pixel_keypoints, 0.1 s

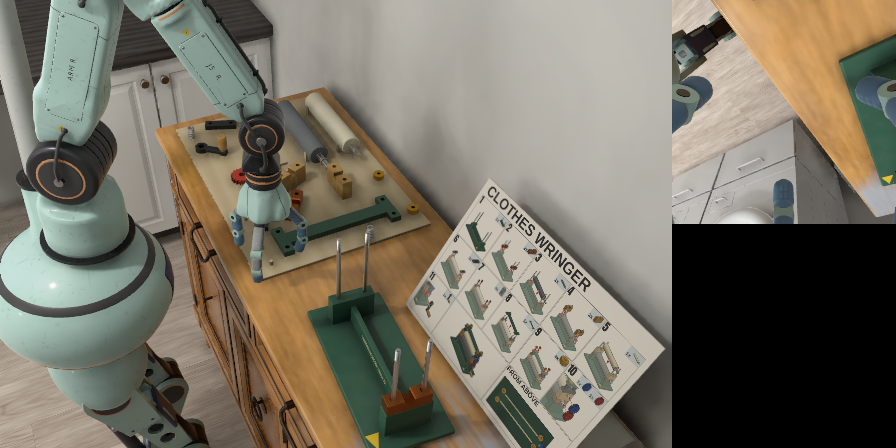R -126 51 1299, -3 81 58, 80 37 -48, 110, tips 0 -63 147, 54 31 147, -55 31 146. Base. Camera 1061, 1 -74 -67

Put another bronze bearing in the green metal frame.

R429434542402495536456532549t500500500i500501500m501500500 B500500500
